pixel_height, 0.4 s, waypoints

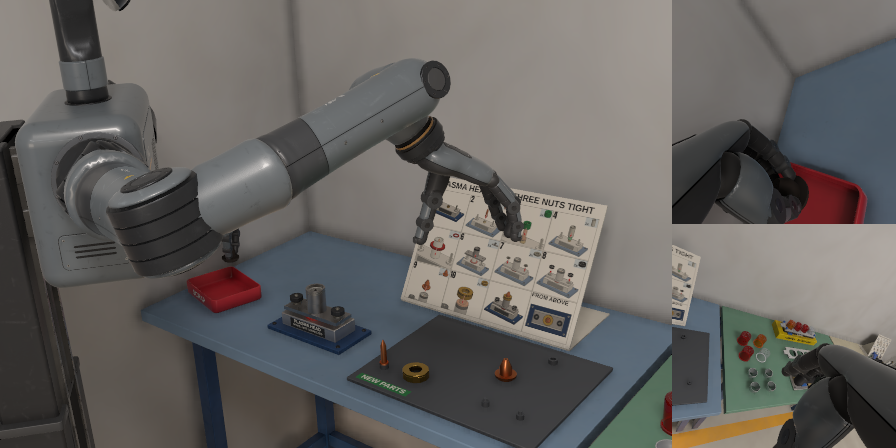R 145 414 1038, 0 100 0, 99 0 16, 96, tips 17 -13 122, 29 106 123, 6 107 125, -18 107 121. L -298 737 1809, 1 100 -1, -8 -1 -100, 16, tips 16 -30 124, 25 -62 125, 6 -62 124, -14 -43 56. Camera 853, -2 35 93, 100 7 0

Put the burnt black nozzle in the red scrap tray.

R463229439 L216259077500482501485t503484495i499509497m500506497r500501501
